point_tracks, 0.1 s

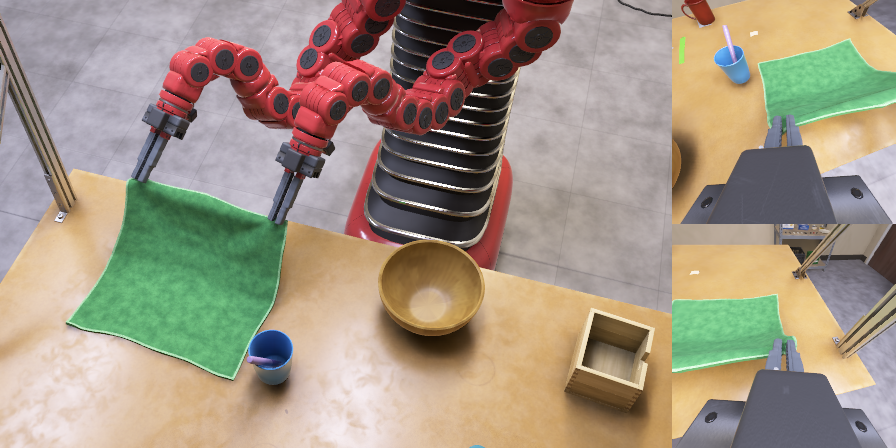R -389 -98 1652, -44 90 4, -84 -43 33, 6. L -112 -14 1588, -39 90 19, -84 -43 32, 6. Camera 1409, 0 -59 -81
0: (165.7, 119.5, 1.647)
1: (144.8, 176.6, 1.648)
2: (134.7, 171.2, 1.657)
10: (300.1, 158.0, 1.564)
11: (270.6, 212.5, 1.592)
12: (281.8, 218.4, 1.583)

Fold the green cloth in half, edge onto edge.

0: (164.1, 96.8, 1.639)
1: (140.6, 153.1, 1.631)
2: (130.0, 147.5, 1.640)
10: (302.0, 130.7, 1.553)
11: (272.0, 186.3, 1.578)
12: (284.0, 192.2, 1.569)
